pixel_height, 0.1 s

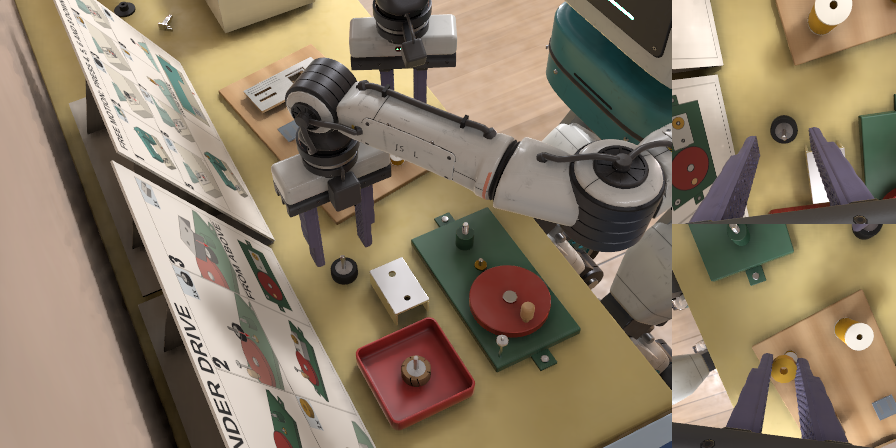R 29 832 818, 0 100 0, -100 0 4, 25. L -60 864 643, 0 100 0, 91 0 42, 55. Base. Camera 931, -6 79 61, 100 8 0

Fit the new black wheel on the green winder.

R404122099500500500475 L341247058500500500500 B500500500
